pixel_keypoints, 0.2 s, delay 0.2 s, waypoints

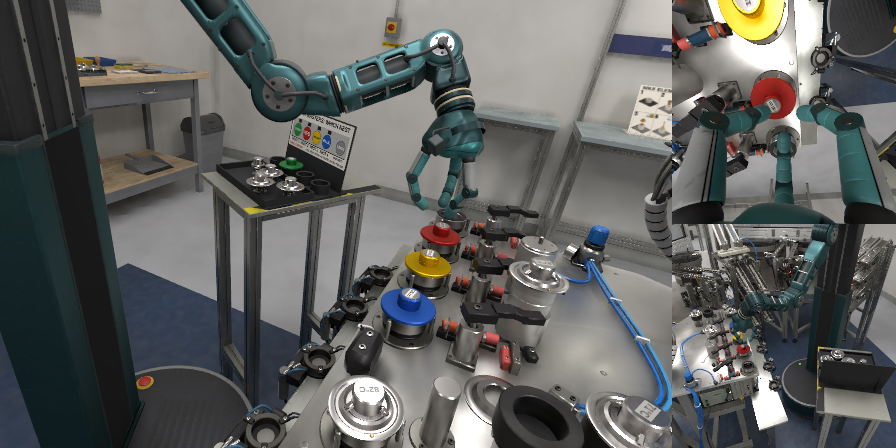R 180 -35 687, -9 90 44, -46 -43 78, 35, tips 0 -27 151, 22 13 151, -22 12 152. Base. Camera 338, 10 -90 -43

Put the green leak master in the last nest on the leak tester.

R576341605576444600552428595t500497500i503502501m495502500 B500500501
